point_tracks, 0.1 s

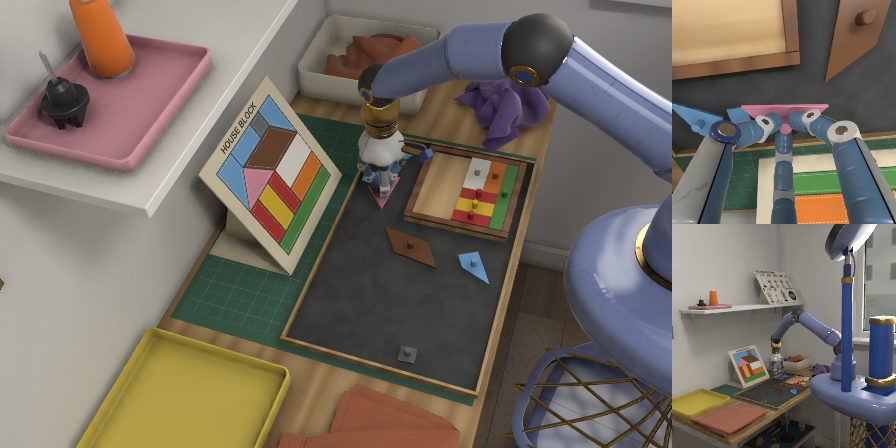R 94 -80 1376, 8 63 77, -84 46 -29, 7, tips 0 -10 146, 11 7 146, -10 6 146. Base. Camera 1092, -8 -63 -77
0: (380.5, 139.4, 1.283)
1: (387.7, 180.0, 1.380)
2: (376.7, 185.9, 1.372)
3: (0.000, -0.010, 0.146)
4: (0.011, 0.007, 0.146)
5: (-0.010, 0.006, 0.146)
base: (0.000, 0.000, 0.000)

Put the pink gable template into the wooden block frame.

0: (397.8, 137.8, 1.278)
1: (402.3, 179.3, 1.373)
2: (394.3, 183.9, 1.367)
3: (0.000, 0.002, 0.139)
4: (-0.006, -0.003, 0.136)
5: (0.006, -0.004, 0.136)
